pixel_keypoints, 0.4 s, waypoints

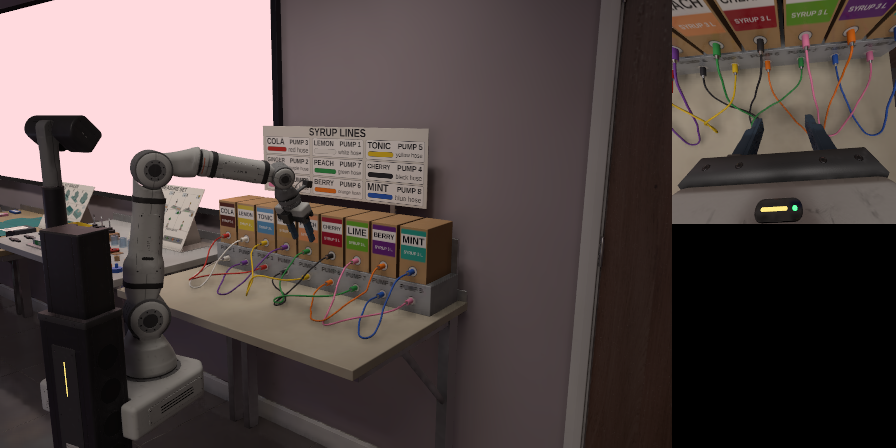R -105 39 1787, 27 82 51, 79 12 -60, 59. Base. Camera 639, 0 -98 -20

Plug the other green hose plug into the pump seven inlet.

done
